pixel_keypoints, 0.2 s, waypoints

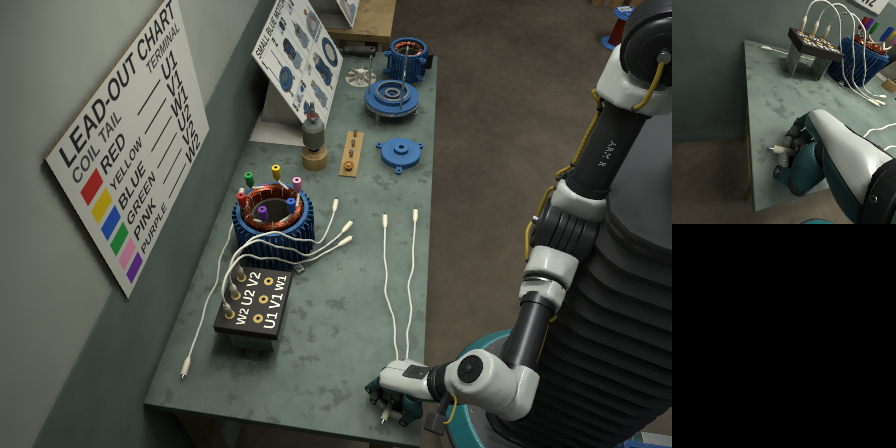R 88 334 909, -22 78 59, -76 -52 39, 1, tips 18 34 106, 19 57 108, 7 44 66, -10 41 59, -21 41 53. Base. Camera 911, 0 -64 -77

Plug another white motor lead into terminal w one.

R570715491552781492546772490t500501499i500498499m500501500r500501501l501500500 B500500500
